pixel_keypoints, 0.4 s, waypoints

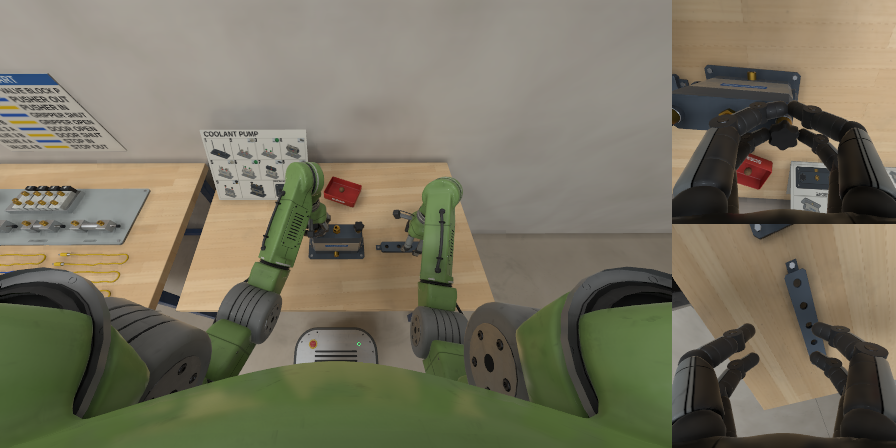R 252 55 754, -1 50 87, 31 -82 47, 59, tips 19 -38 147, 18 37 147, -18 38 146, -18 -37 147. L -73 21 748, 1 50 86, -100 5 -2, 0, tips 18 10 141, 18 -4 140, -18 -23 146, -18 23 146. Base. Head 0 60. Camera 844, 0 -50 -87

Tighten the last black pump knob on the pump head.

R586496501572540497575506503i500499500m500500500r500500500 L471477502472505506477509499t500499500i500501500m500521492r500479492 B500500500 E500500
